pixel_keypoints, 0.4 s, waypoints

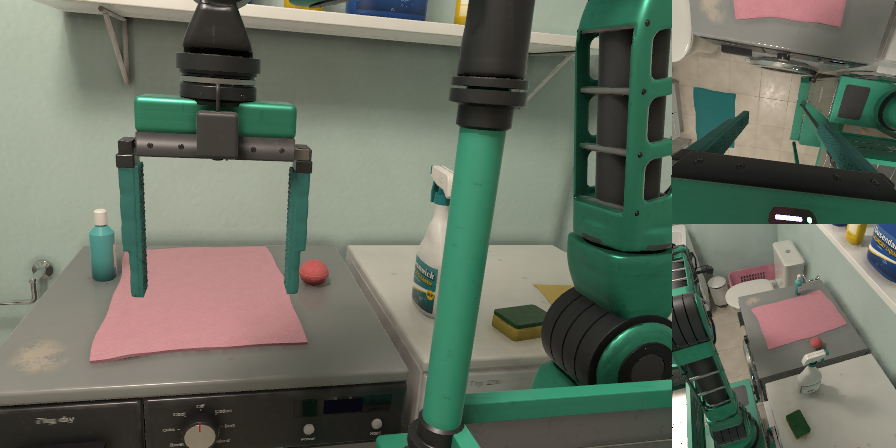R -112 52 473, -7 96 28, 98 1 22, 128. Camera 1266, 7 -96 -28

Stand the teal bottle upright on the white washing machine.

R371377622299548613436540630
